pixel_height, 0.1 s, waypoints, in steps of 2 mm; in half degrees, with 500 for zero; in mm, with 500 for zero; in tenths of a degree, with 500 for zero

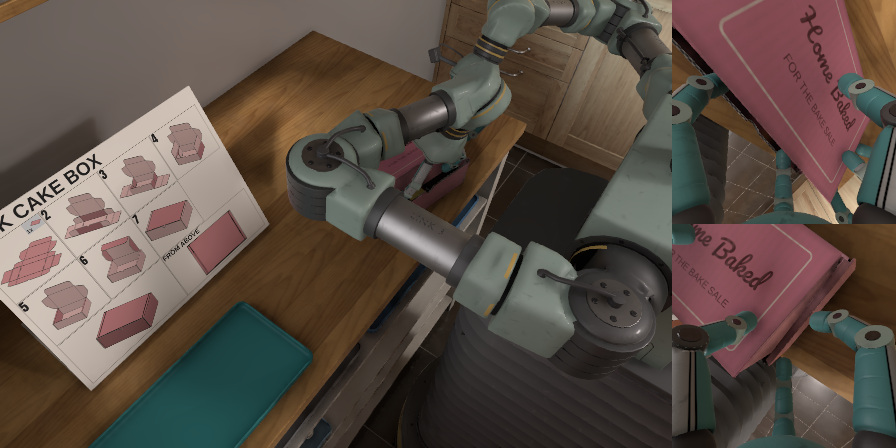R 232 720 820, -38 86 -34, 64 51 58, 56, tips 0 -37 147, 31 18 147, -31 18 146. L 159 720 710, -24 93 28, -60 -37 71, 108, tips 0 62 147, 54 -31 147, -54 -32 146. Base. Camera 1686, 1 78 62, 100 -1 0

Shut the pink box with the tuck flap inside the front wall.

R447129480500500499499t500502500i500500500m499500500 L416166482501501500498t500500500i499502500m500501501 B501500500
